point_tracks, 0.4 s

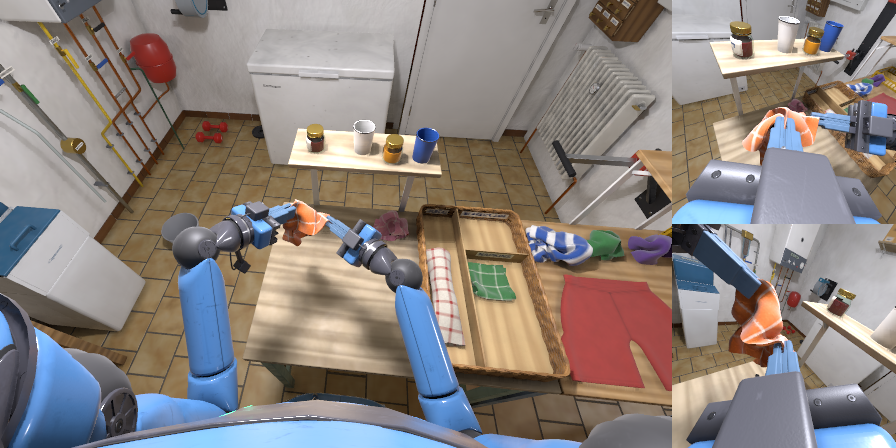R -12 -4 720, -68 -51 53, 57 -82 -4, 2. L -110 -29 675, 59 -32 74, 76 53 -38, 3. Base. Head 6 54. Camera 917, 0 -58 -81
0: (365.9, 248.4, 0.657)
1: (327.4, 225.2, 0.721)
2: (332.5, 217.9, 0.720)
10: (244.6, 227.7, 0.586)
11: (290.7, 213.2, 0.671)
12: (283.8, 208.1, 0.679)
base: (0.000, 0.000, 0.000)
head: (0.100, 0.946)

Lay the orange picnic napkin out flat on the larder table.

0: (365.9, 248.4, 0.657)
1: (327.3, 225.4, 0.721)
2: (332.6, 217.8, 0.720)
10: (244.6, 227.7, 0.586)
11: (295.2, 216.5, 0.665)
12: (279.6, 205.0, 0.685)
